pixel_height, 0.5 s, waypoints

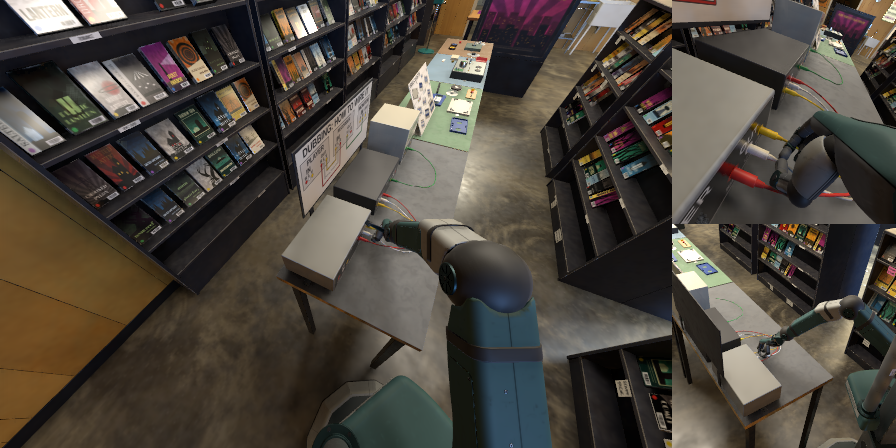R 151 718 506, -39 92 9, 50 13 85, 0, tips 18 37 106, 19 50 107, 6 43 69. Base. Head 57 51. Camera 750, 0 78 62, 100 0 0

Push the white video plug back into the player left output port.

R374236032500499501500t500497500i499507500m500501503 B500500500
